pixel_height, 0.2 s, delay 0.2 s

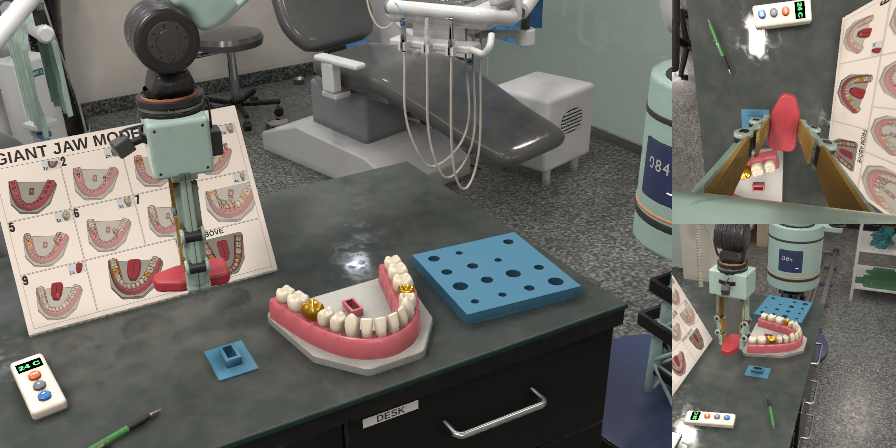R -246 560 1015, -2 100 0, -31 0 95, 54. Base. Camera 689, -3 45 89, 100 6 0

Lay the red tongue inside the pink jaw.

R249251140501434498490 B500500500
